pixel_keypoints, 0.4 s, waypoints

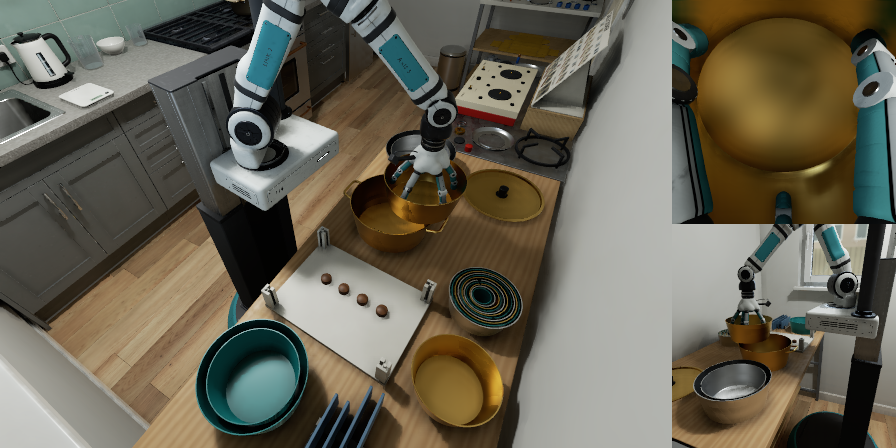R 250 -100 970, 3 67 74, 73 -52 45, 158, tips 0 -95 141, 87 -29 147, 54 72 147, -54 73 146, -88 -29 146. Base. Camera 835, -3 -67 -74

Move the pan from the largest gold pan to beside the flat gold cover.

R633404475603480476638433478t500477486i534490473m520530472r480529475l468489476 B500500500
